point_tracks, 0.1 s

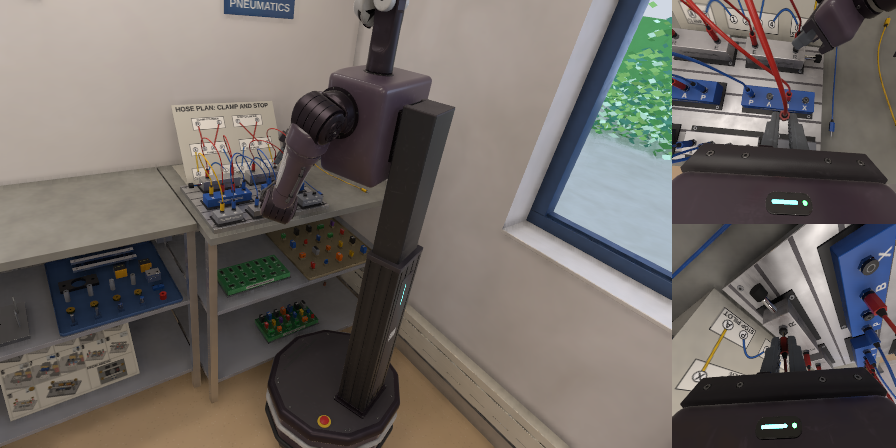R -235 -256 1699, -59 73 34, 15 52 -84, 11. L -144 -205 1546, -45 42 79, 79 -21 57, 12. Base. Camera 1612, 14 -85 -51
0: (292.9, 134.9, 1.658)
1: (276.1, 157.5, 1.712)
2: (276.4, 160.5, 1.686)
10: (308.8, 148.2, 1.452)
11: (299.3, 166.1, 1.556)
12: (291.8, 167.3, 1.537)
base: (0.000, 0.000, 0.000)

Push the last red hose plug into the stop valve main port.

0: (292.8, 135.5, 1.659)
1: (275.9, 158.3, 1.709)
2: (276.1, 160.3, 1.692)
10: (308.8, 148.2, 1.452)
11: (297.9, 166.3, 1.552)
12: (293.2, 167.1, 1.541)
